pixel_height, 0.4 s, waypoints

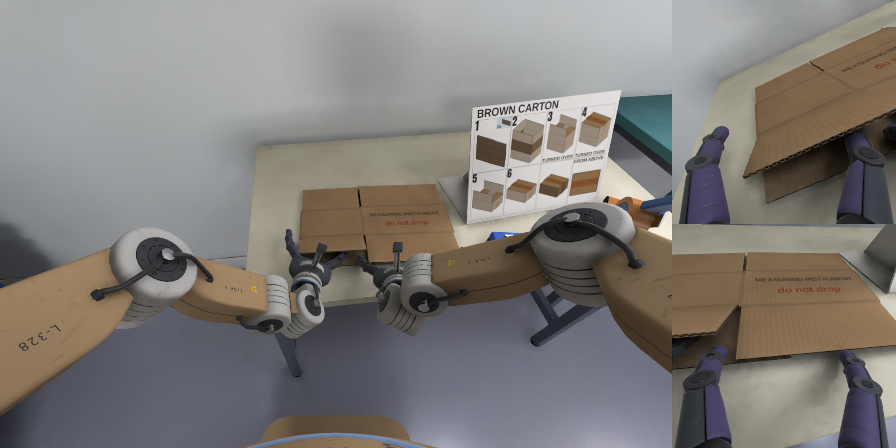R 134 621 399, 10 61 79, 99 -3 -11, 126, tips 0 -75 146, 0 74 147. L -47 600 441, 7 35 93, 94 28 -18, 126, tips 0 74 146, 0 -74 147. Base. Head 0 50. Camera 638, 0 77 64, 100 0 0

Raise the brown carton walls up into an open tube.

R390263009498500494500t500502500i500500500 L316233037500500500500t500499501i500500500 B500500500
